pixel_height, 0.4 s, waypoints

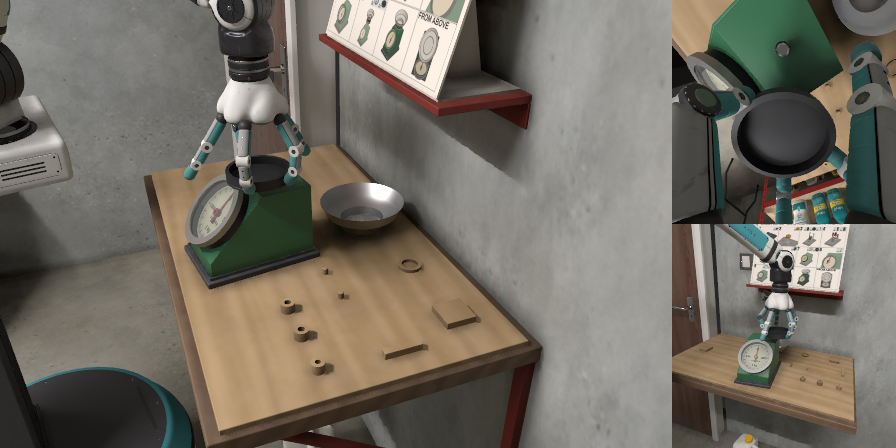R -128 397 867, 0 100 0, 47 0 -88, 96, tips 0 -58 146, 96 -32 142, 32 45 147, -32 44 147, -100 -32 140. Base. Camera 604, -1 50 87, 100 1 0

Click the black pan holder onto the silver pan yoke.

R261159212501500500485t500518497i500500500m490486497r509488497l500500500 B500500500
